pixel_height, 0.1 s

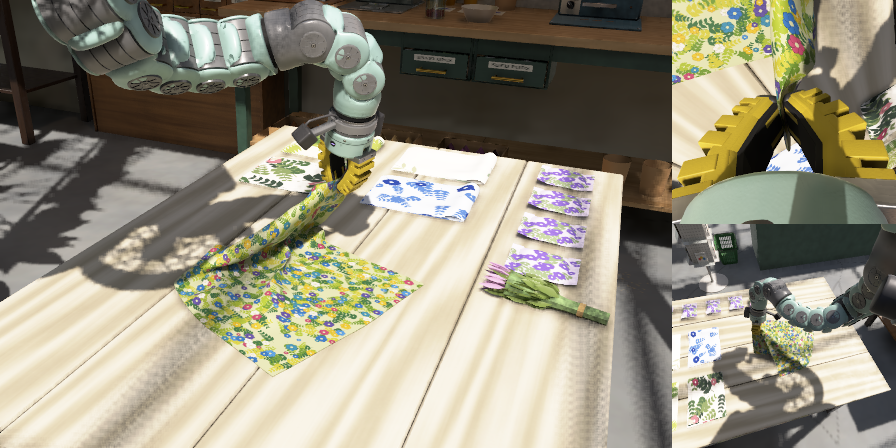R 15 385 945, -12 96 25, -72 -26 64, 2. Camera 513, 1 44 90, 100 -2 0

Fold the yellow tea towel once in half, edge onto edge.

R355186125499499509502
